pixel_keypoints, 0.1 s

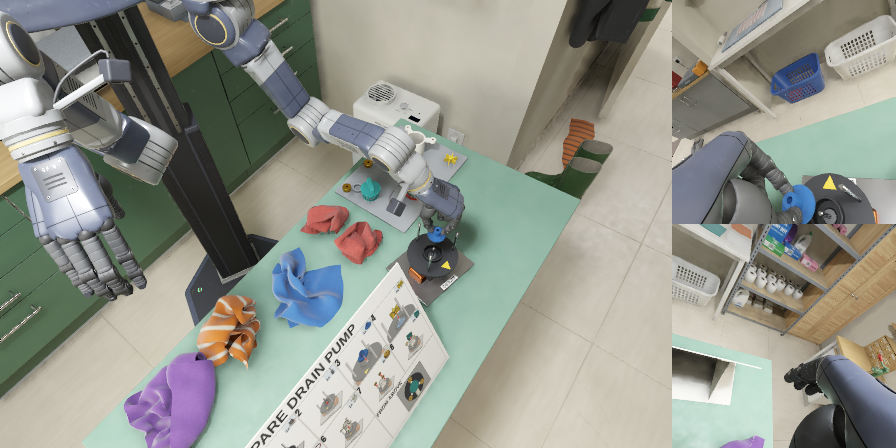R -263 27 539, 7 57 82, 44 72 -53, 96, tips 15 -12 123, 21 106 124, 4 106 125, -13 107 122, -28 104 102. L 224 12 938, 8 56 82, -96 -17 21, 4, tips 15 -31 124, 16 -57 126, 7 -45 64, -10 -41 58, -21 -41 52. Base. Camera 966, -7 -57 -82

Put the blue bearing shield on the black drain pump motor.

R235439500282482500298586500 L609458506597507504605509506t500492498i501507498m500500500r500500500l500500500 B500500500
